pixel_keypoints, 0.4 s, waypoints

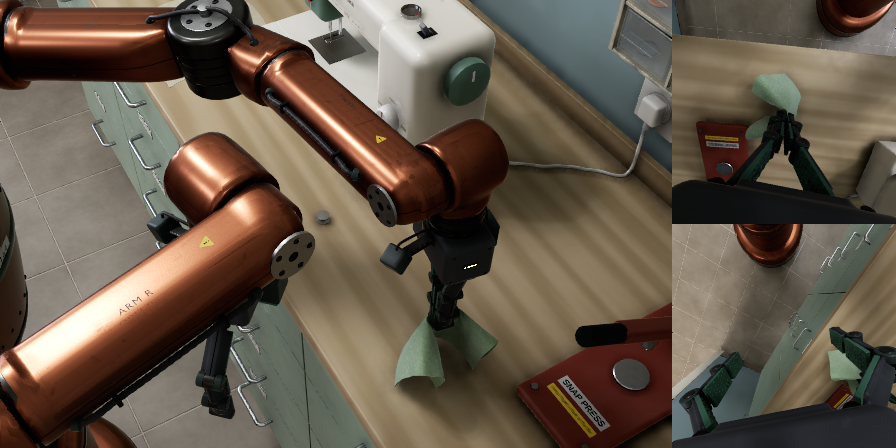R -98 143 942, 1 66 75, 27 -72 63, 138. L 133 112 1077, 1 66 75, -33 -71 63, 2. Camera 1861, -1 -66 -75

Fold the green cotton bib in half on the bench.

R400594500 L612541499602624497608639500
